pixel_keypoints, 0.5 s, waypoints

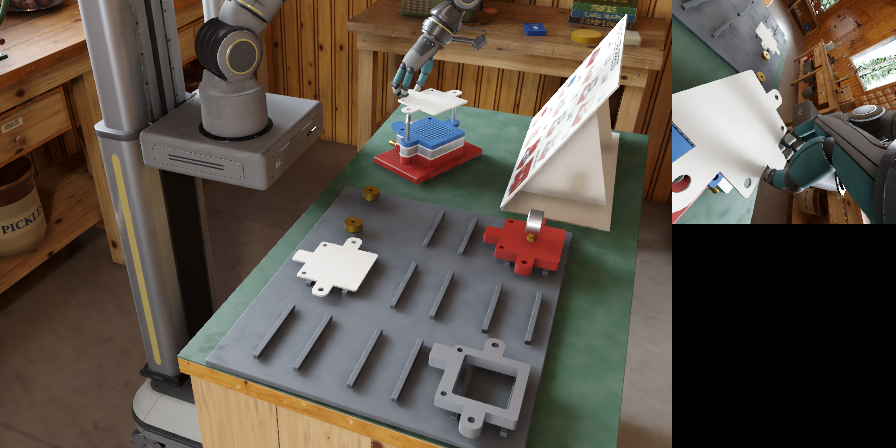R 152 -272 1370, -13 69 71, -77 38 -51, 23, tips 13 20 104, 18 54 105, 4 56 105. Base. Camera 657, -1 -84 -55

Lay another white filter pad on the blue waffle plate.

R585229500577303497568309503t501512497i499492497m501497499 B500500500
